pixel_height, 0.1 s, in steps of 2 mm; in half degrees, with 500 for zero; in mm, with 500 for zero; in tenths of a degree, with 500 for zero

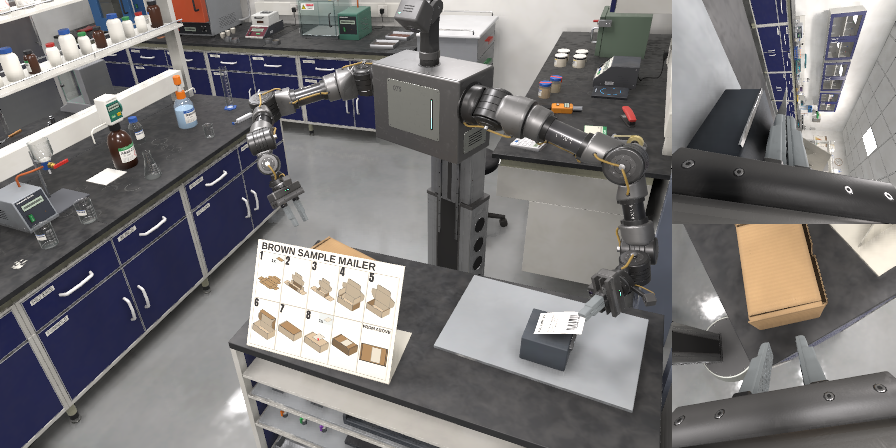R -208 966 1547, 40 82 -40, -71 0 -70, 30. L 521 973 1023, -80 16 -58, -29 -95 13, 0. Base. Camera 1995, -5 54 84, 100 9 0

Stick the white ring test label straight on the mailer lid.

L584311514502500504501
